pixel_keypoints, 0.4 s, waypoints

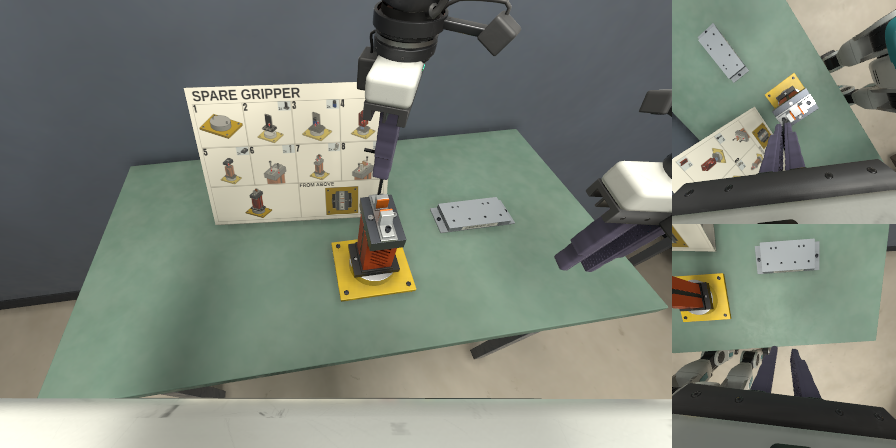R 349 52 401, 0 58 82, 100 5 -4, 24. L 71 -87 427, 0 58 81, -33 77 -55, 4. Base. Head 0 54. Camera 1360, 0 -58 -81

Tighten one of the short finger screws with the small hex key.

R817475500 L559303509541420512549411501 B500500500 E500500
